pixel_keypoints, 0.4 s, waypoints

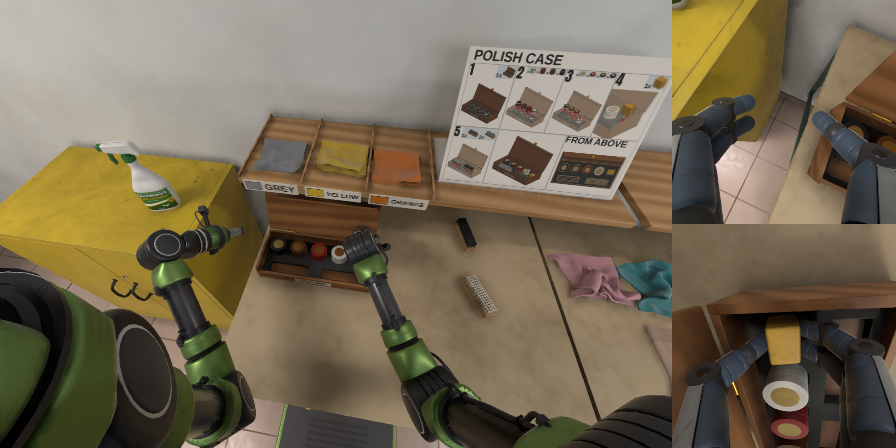R 80 110 895, 3 49 87, -14 86 -48, 26, tips 0 -22 145, 12 21 146, -12 21 146. L -337 25 803, -13 -9 99, 98 -16 12, 56, tips 0 37 145, 12 -36 147, -12 -36 147. Base. Camera 1631, 0 -59 -80

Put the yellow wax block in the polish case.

R525525504523541500522554508t500508497i500494498m500492498 L375519500400508500377514501t500499500i500500500m500500500 B500500500
